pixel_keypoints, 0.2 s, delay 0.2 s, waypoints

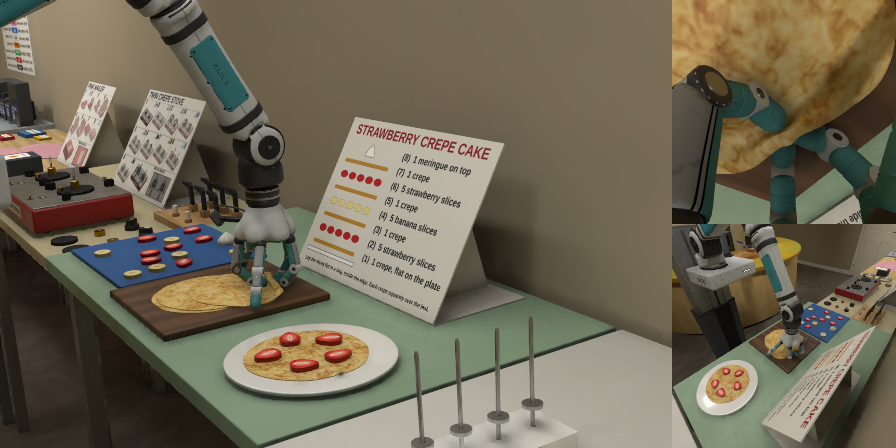R -115 109 1655, 6 96 27, 98 -10 17, 7, tips 0 -11 132, 113 -37 129, 8 9 133, -7 9 133, -113 -37 129. Base. Camera 544, -6 -96 -26

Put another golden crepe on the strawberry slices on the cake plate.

R426492499425592500436589499t500510492i492503507m492490491r508490491l508502507 B500500500
